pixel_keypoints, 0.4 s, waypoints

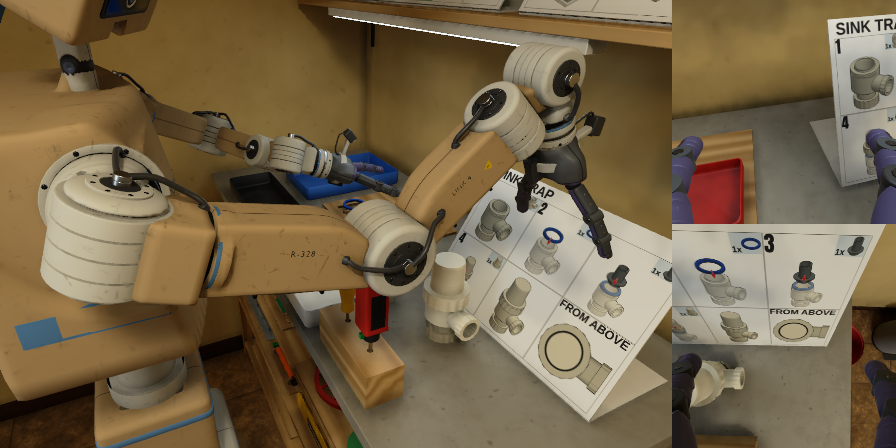R 323 1 680, 35 74 57, 41 42 -81, 126, tips 0 -74 146, 0 74 147. L 116 -96 1045, 91 19 36, 24 45 -86, 126, tips 0 75 146, 0 -74 147. Base. Camera 624, -1 -88 -47

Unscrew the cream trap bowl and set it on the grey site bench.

R704411551682487528741542559t500515500i500483500 L496434497554473491543438477t500485500i500515501 B500500500
